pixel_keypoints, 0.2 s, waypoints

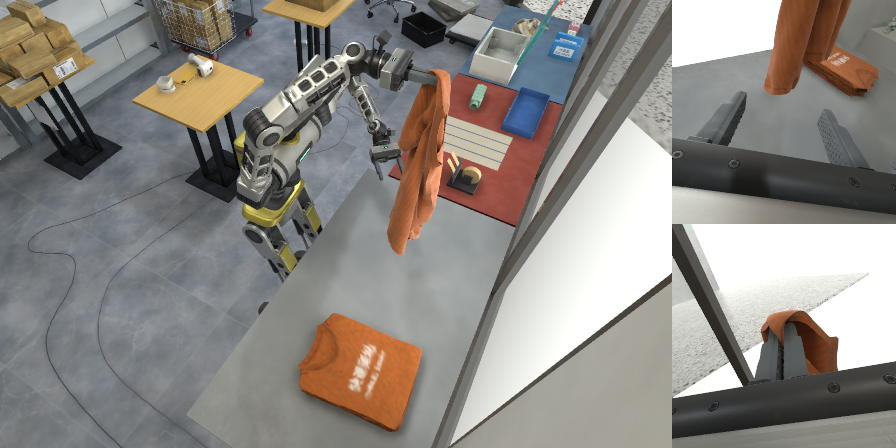R 236 -345 983, 91 34 -24, -42 72 -55, 3. L 213 -187 1571, 24 92 -32, -97 20 -16, 77. Base. Camera 1391, 1 -60 -80

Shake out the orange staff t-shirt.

R551266507599282503595292500 L546385500 B500500500
